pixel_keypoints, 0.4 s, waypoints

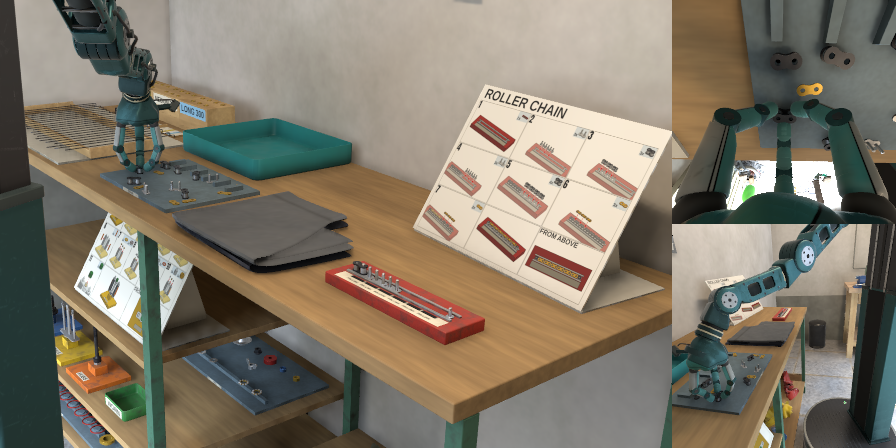R -432 -133 1925, -3 94 33, 17 33 -93, 19, tips 0 -18 152, 16 9 152, -16 9 153. Base. Camera 551, 3 -94 -33

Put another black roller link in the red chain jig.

R302329500305407496304410504t500504499i496497498m506496498 B500500500
